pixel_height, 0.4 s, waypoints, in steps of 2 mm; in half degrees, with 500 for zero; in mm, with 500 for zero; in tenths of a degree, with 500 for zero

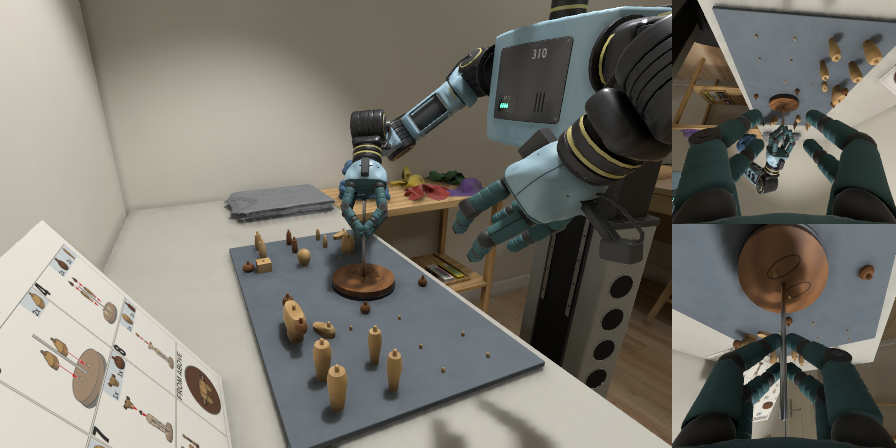R 49 244 659, -8 81 -59, 99 0 -14, 1, tips 18 -9 132, 19 8 132, -19 6 131, -19 -6 131. L 177 158 400, -28 75 60, -91 0 -42, 45, tips 19 30 131, 19 -31 131, -19 -31 131, -19 30 131. Base. Camera 1165, -1 34 94, 100 2 0

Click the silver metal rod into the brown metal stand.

R362231457500500500499t500507497i499489495m500491496r500509496 L489233503500500500501t500500500i500500500m500500500r500500500 B500500500
